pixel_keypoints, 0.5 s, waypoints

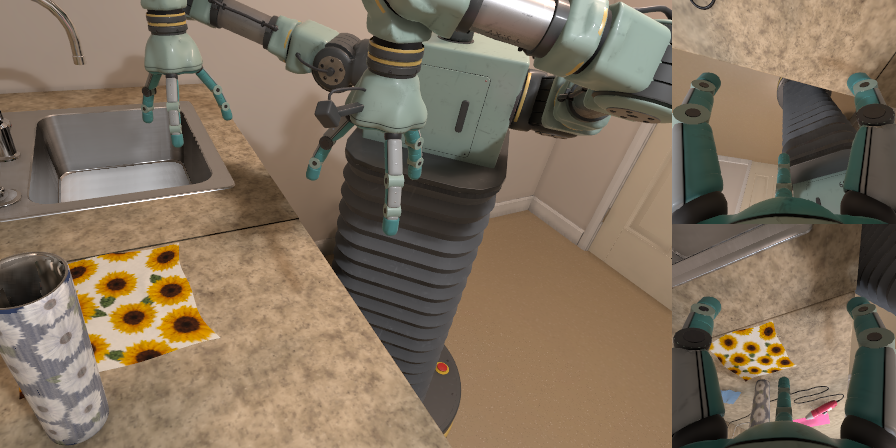R -269 -181 797, -1 85 53, 93 21 -31, 142, tips 0 -82 147, 71 41 147, -71 41 147. L 47 -48 577, -10 81 58, -94 -27 22, 142, tips 0 82 147, 71 -41 147, -71 -41 147. Camera 547, 10 -81 -58

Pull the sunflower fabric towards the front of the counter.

R317275533302377524373377517 L551308500478420500597467500
